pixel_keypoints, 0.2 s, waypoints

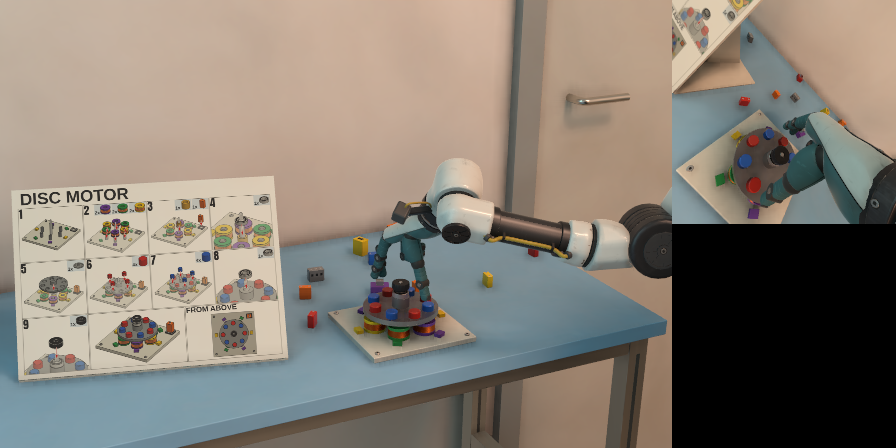R 110 98 1720, -1 93 36, -62 -29 73, 96, tips 15 -11 123, 24 106 124, 6 105 125, -10 40 66, -21 39 60. Base. Camera 781, -1 -94 -35

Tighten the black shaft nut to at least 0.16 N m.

R566485500586601501543569499t500507501i500493501m500493500r500500500l500500500 B500500500
